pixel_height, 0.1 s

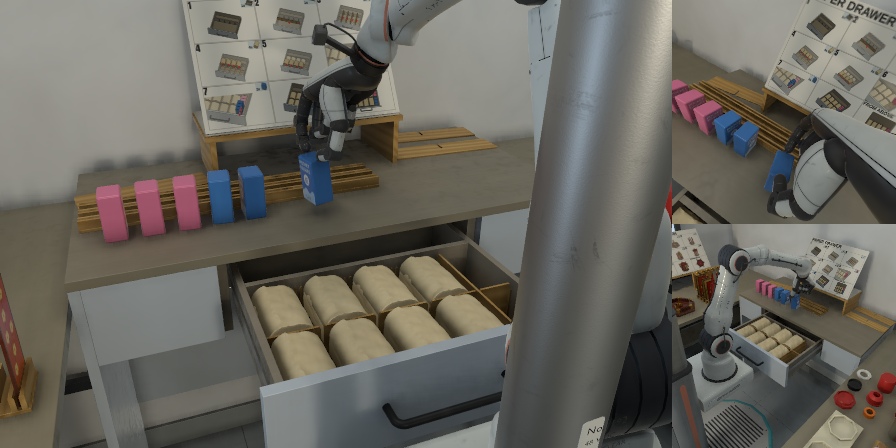R -45 342 956, -22 96 -17, -46 5 89, 27, tips 23 34 155, 24 99 157, 9 64 90, -14 61 80, -31 60 72. Base. Camera 583, -1 44 90, 100 1 0

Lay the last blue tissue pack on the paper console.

R297157237502508501485t500506498i500494498m500500500r500500500l501500500 B500500500
